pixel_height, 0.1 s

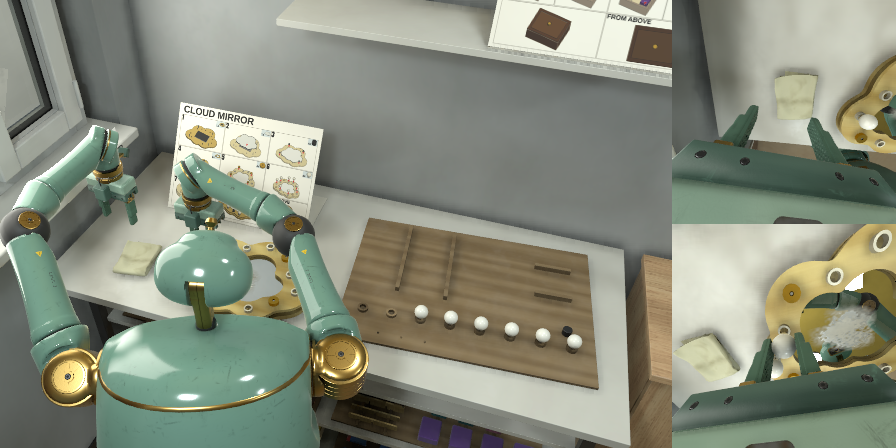R -309 1073 1191, 0 100 0, 94 0 -33, 30. L -518 1022 1227, 1 100 0, 92 0 -40, 70. Base. Camera 1163, 1 65 76, 100 -2 0

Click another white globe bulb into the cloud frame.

R203243081500500500494 L119214141 B500500500
